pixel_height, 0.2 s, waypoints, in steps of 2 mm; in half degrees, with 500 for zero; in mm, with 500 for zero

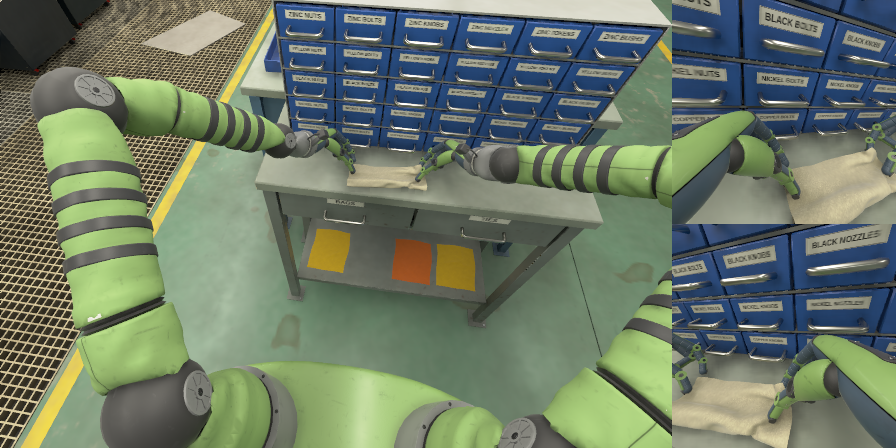R 232 669 636, -60 79 12, 14 -4 99, 11, tips 16 21 147, 15 61 144, 6 33 77. L 43 674 671, 64 77 -8, -15 3 -99, 11, tips 16 -21 147, 15 -61 143, 6 -33 78. Camera 1555, 0 82 57, 100 0 0

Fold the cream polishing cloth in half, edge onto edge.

R421170443500500500499t499499500i500500500m500500503 L350162442500499500501t499501500i500501501m501499503
